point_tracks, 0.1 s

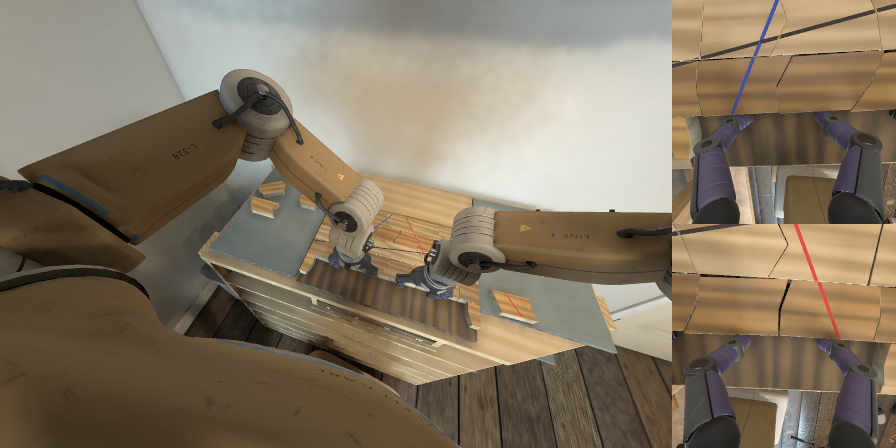R 219 173 591, 6 46 88, 95 24 -19, 78, tips 0 -47 146, 0 47 147. L 45 127 629, 7 46 88, 95 25 -20, 73, tips 0 45 146, 0 -45 147. Base. Camera 604, 0 -63 -78
0: (432.7, 277.2, 0.485)
1: (399.2, 283.1, 0.601)
2: (437.2, 294.2, 0.582)
3: (0.000, -0.047, 0.146)
4: (0.000, 0.047, 0.147)
10: (350.8, 253.8, 0.523)
11: (367.1, 273.2, 0.620)
12: (335.4, 263.5, 0.639)
13: (0.000, 0.045, 0.146)
14: (0.000, -0.045, 0.147)
base: (0.000, 0.000, 0.000)

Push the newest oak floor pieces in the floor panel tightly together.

0: (433.4, 277.4, 0.480)
1: (399.4, 283.2, 0.596)
2: (438.0, 294.6, 0.577)
3: (0.000, -0.048, 0.147)
10: (350.4, 253.7, 0.518)
11: (363.4, 272.2, 0.617)
12: (338.4, 264.5, 0.632)
13: (0.000, 0.034, 0.145)
14: (0.000, -0.030, 0.145)
